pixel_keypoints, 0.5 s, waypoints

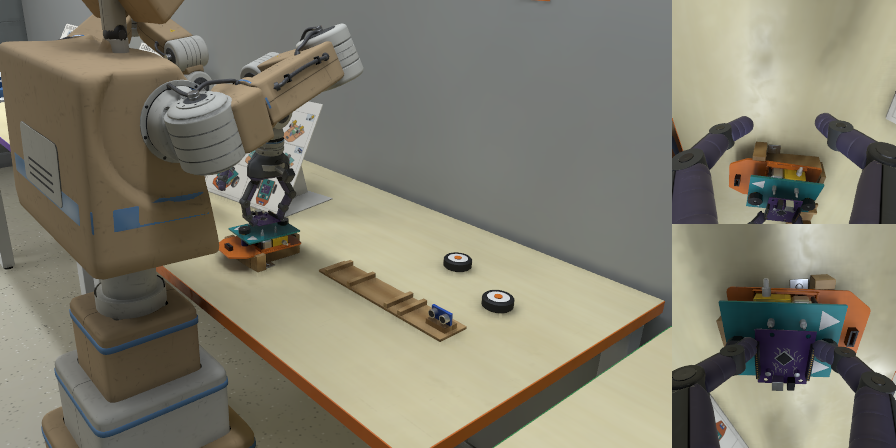R -146 -16 1382, -7 89 45, -83 20 -53, 46, tips 0 -31 145, 0 32 146. L -294 -82 1517, 9 95 29, 66 -28 70, 54, tips 0 36 146, 0 -35 146. Base. Camera 613, 1 -92 -38

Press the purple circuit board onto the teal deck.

R433411500442486497421493503t500533487i500452477 L366370500385441498362451502t500499500i500500500 B500500500
